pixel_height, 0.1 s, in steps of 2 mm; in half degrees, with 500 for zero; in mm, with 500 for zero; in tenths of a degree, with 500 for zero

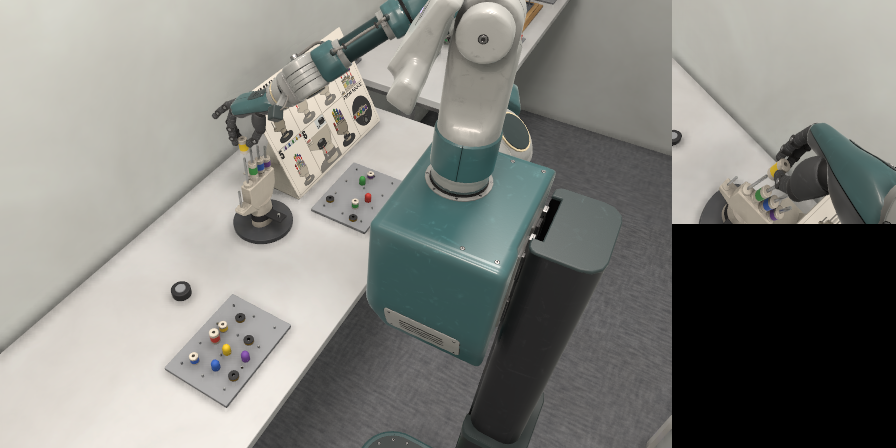R -192 765 996, -17 98 5, -94 -18 30, 12, tips 15 40 123, 22 68 128, 3 66 128, -16 134 108, -35 118 92. Base. Camera 1809, 0 71 70, 100 0 0

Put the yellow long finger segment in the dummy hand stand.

R245142519500500500488t500503499i501499500m500498499r500500500l500500500 B500500500
